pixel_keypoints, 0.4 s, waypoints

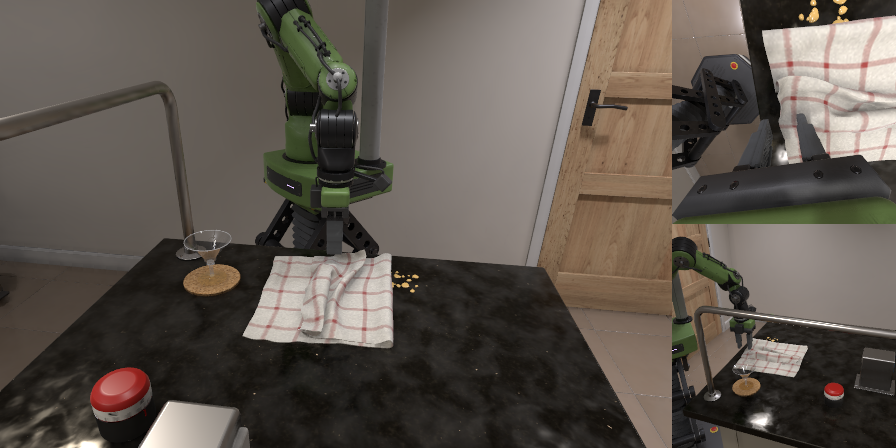R -3 36 867, -2 90 43, -1 43 -90, 36. Camera 1340, 1 -91 -42

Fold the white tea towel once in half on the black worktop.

R509452506507529502507547508
